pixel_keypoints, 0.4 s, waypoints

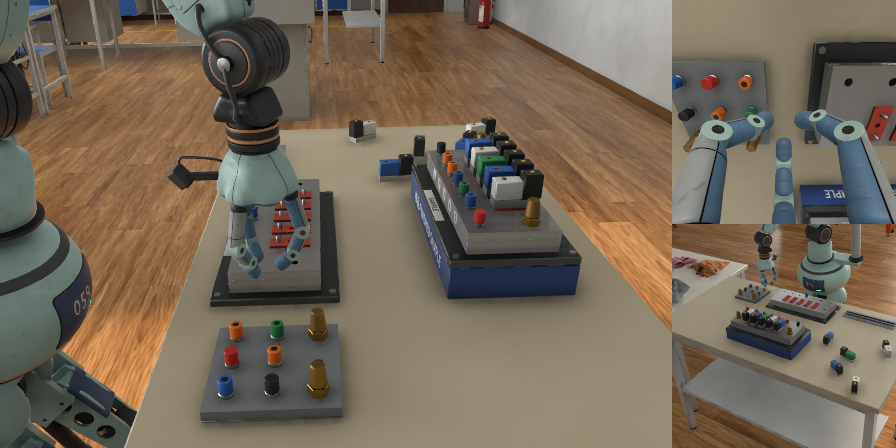R -91 45 764, 2 89 45, 48 -40 78, 26, tips 0 -21 147, 18 11 147, -18 10 146. Base. Camera 1294, -2 -90 -44

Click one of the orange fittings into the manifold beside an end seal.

R428477390423637391447603401i500499500m500500499
